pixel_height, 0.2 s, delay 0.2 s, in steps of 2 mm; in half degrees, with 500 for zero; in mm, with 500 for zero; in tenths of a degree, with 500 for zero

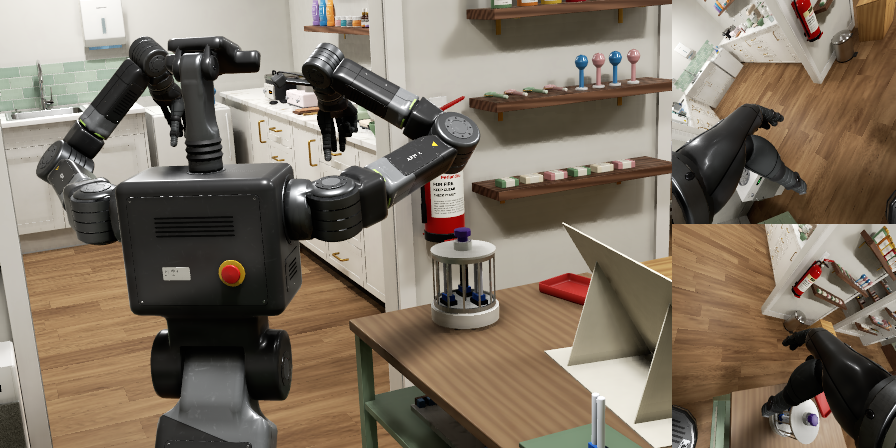R -30 350 1992, 0 100 0, 19 0 98, 96, tips 15 -11 123, 24 102 125, 6 105 125, -10 40 66, -22 39 61. L -379 316 2115, 0 100 0, -19 0 -98, 96, tips 15 12 123, 21 -106 124, 4 -106 125, -13 -107 122, -28 -104 102. Base. Camera 1625, -2 25 97, 100 7 0

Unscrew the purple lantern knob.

R364166619500509500473t500514501i500483501m500486500r500500500l500500499 L182136655 B500500500
